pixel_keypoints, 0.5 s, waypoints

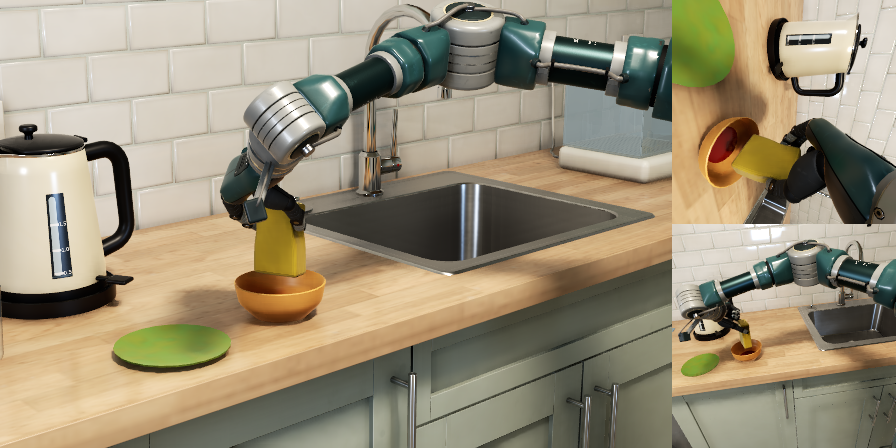R -77 -5 1444, 39 50 77, -88 -2 47, 47, tips 18 15 125, 21 76 126, 2 76 124, -10 41 66, -22 39 60. Camera 1397, 0 -97 -25

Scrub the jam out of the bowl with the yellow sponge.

R397464506457537508423534503t500506499i500496500m500498500r500499500l500500500
